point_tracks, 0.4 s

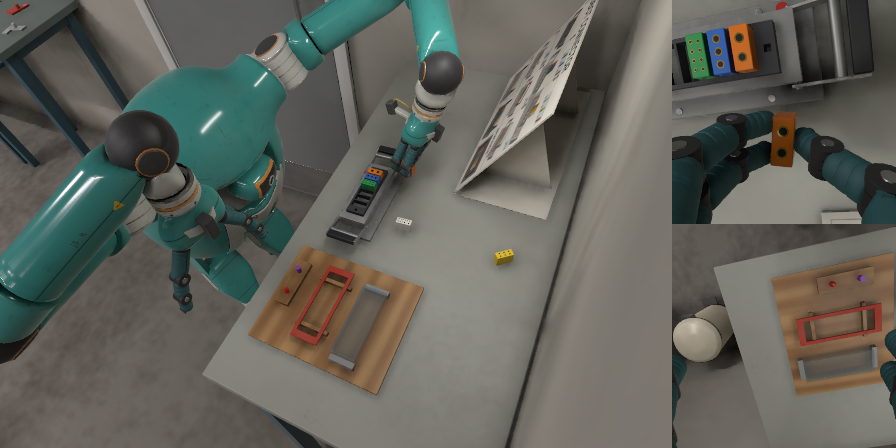R -166 57 666, 15 60 79, 58 -70 42, 126, tips 0 -75 146, 12 74 147, -12 74 147. L 153 -125 975, -11 56 82, 63 -59 50, 9, tips 0 13 145, 12 -13 146, -12 -12 146. Base. Camera 793, -15 -60 -79
0: (186.8, 211.6, 0.571)
1: (184.6, 301.4, 0.635)
2: (253.6, 227.1, 0.696)
3: (0.000, -0.075, 0.146)
4: (0.012, 0.074, 0.147)
5: (-0.012, 0.074, 0.147)
10: (422.4, 121.9, 0.877)
11: (410.9, 160.3, 0.982)
12: (403.3, 167.6, 0.968)
13: (0.000, 0.013, 0.145)
14: (0.012, -0.013, 0.146)
15: (-0.012, -0.012, 0.146)
base: (0.000, 0.000, 0.000)

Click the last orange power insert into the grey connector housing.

0: (186.8, 211.8, 0.571)
1: (184.6, 301.5, 0.635)
2: (253.6, 227.1, 0.696)
10: (439.4, 148.6, 0.870)
11: (424.7, 187.9, 0.970)
12: (421.3, 193.8, 0.958)
13: (0.000, 0.001, 0.140)
14: (0.012, -0.005, 0.143)
15: (-0.012, -0.003, 0.143)
